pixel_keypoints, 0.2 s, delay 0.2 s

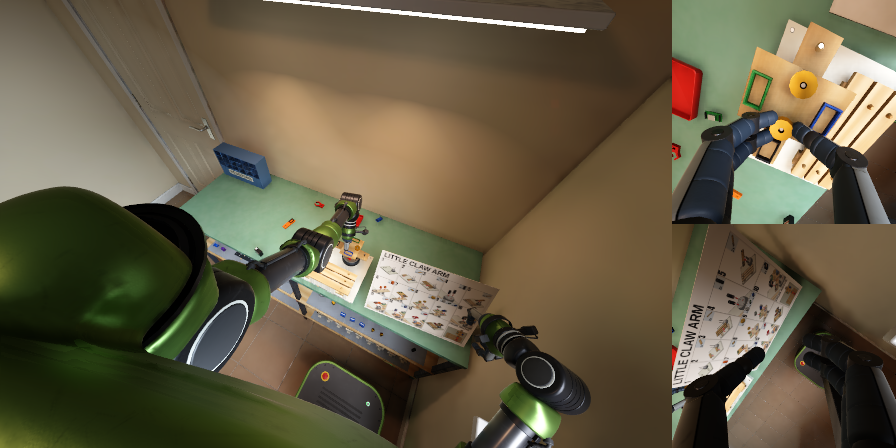R 385 301 617, 13 41 90, 21 88 -43, 41, tips 0 -30 145, 12 28 147, -12 29 147. L 54 90 1042, 2 52 85, -16 85 -51, 15, tips 0 16 145, 12 -15 146, -12 -18 146. Base. Camera 1824, 0 -61 -79

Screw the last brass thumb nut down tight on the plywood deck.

R660663500631641503644682497t500501500i500500500m500501500 L508505505508528507512524494t500483493i500512495m500512496 B500500500
